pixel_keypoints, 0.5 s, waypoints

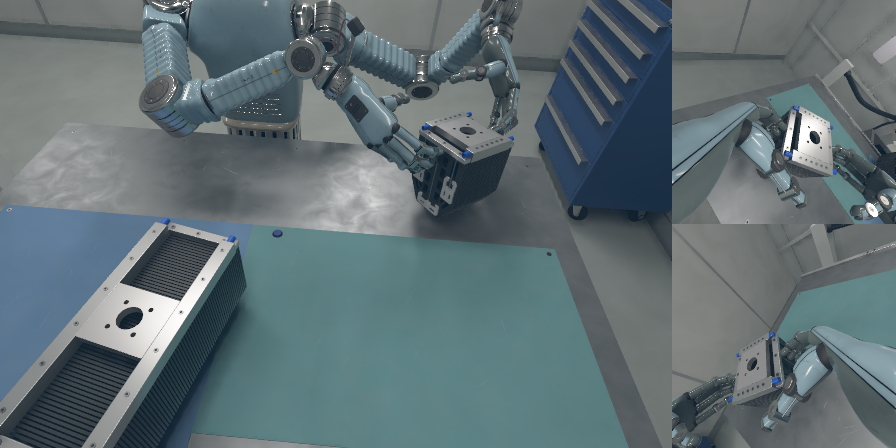R 158 -185 789, 76 -13 63, 39 88 -29, 108, tips 16 23 126, 24 152 128, 6 155 127, -11 156 122, -28 156 103. L 282 -243 846, -86 50 -10, -51 -85 13, 108, tips 16 -23 126, 25 -156 127, 6 -155 127, -11 -156 122, -28 -156 103. Camera 622, 3 -69 -72

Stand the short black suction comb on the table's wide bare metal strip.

R541364531567324527598397535i505486505m500499500 L678297513614299518644370512i506513505m500500500
